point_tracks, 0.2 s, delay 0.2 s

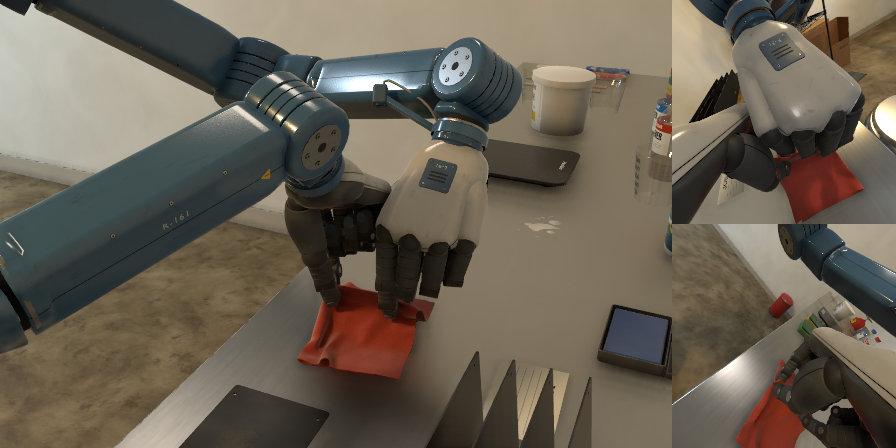R -4 78 930, 13 91 40, 21 -42 88, 0, tips 22 56 175, 25 77 177, 9 64 89, -14 61 80, -31 59 72. L 71 91 905, -12 87 47, 36 -41 84, 0, tips 16 -58 173, 23 -77 176, 10 -64 89, -15 -61 80, -31 -59 72. Camera 530, -1 -90 -44
0: (318.6, 196.2, 0.882)
1: (330.3, 290.4, 0.921)
2: (333.7, 282.4, 0.939)
3: (0.022, 0.056, 0.175)
4: (0.025, 0.077, 0.177)
5: (0.009, 0.064, 0.089)
6: (-0.014, 0.061, 0.080)
7: (-0.031, 0.059, 0.072)
10: (411.2, 211.2, 0.849)
11: (396.8, 295.5, 0.914)
12: (391.8, 303.8, 0.897)
13: (0.016, -0.058, 0.173)
14: (0.023, -0.077, 0.176)
15: (0.010, -0.064, 0.089)
16: (-0.015, -0.061, 0.080)
17: (-0.031, -0.059, 0.072)

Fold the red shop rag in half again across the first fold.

0: (317.3, 191.2, 0.881)
1: (329.6, 285.7, 0.920)
2: (333.1, 277.7, 0.938)
3: (0.026, 0.089, 0.161)
4: (0.030, 0.046, 0.161)
5: (0.009, 0.063, 0.089)
6: (-0.014, 0.061, 0.079)
7: (-0.030, 0.059, 0.072)
10: (414.0, 206.1, 0.845)
11: (399.4, 291.1, 0.911)
12: (394.5, 299.3, 0.894)
13: (0.025, -0.089, 0.161)
14: (0.030, -0.047, 0.162)
15: (0.009, -0.064, 0.089)
16: (-0.015, -0.061, 0.079)
17: (-0.030, -0.059, 0.073)
